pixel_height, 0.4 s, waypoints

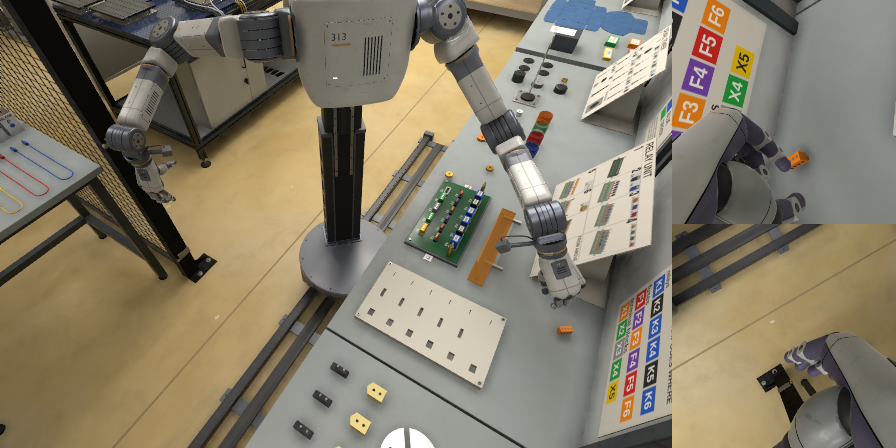R -540 808 843, 13 71 69, -12 71 -70, 96, tips 15 -12 123, 21 106 124, 4 106 125, -13 107 122, -28 104 102. L 511 817 423, 28 96 6, -19 -1 98, 12, tips 15 -28 124, 15 -67 125, 6 -44 74, -10 -40 66, -21 -39 60. Base. Camera 910, -1 78 63, 100 2 0

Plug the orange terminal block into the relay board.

R171180101t500500500 L570322054500519493499t500500500i500500500m500500500r500500500l500500499 B500500500
